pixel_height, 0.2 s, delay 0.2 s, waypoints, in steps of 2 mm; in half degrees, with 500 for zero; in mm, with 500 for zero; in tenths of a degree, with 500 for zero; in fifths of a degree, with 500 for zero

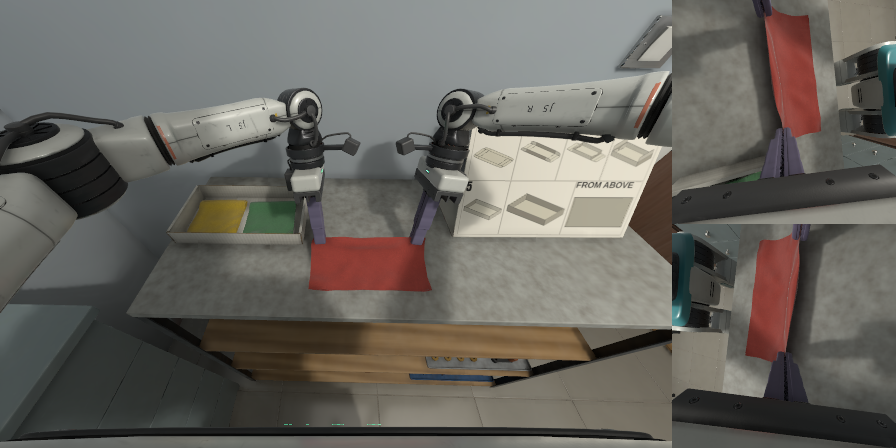R 181 409 320, -11 95 -30, 2 30 95, 2. L -36 408 321, 10 95 -29, -1 -29 -96, 2. Base. Head 0 49. Camera 1352, 0 75 66, 100 0 0

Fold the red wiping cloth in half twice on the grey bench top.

R409227461501500500501 L321226462501500500499 B500500500
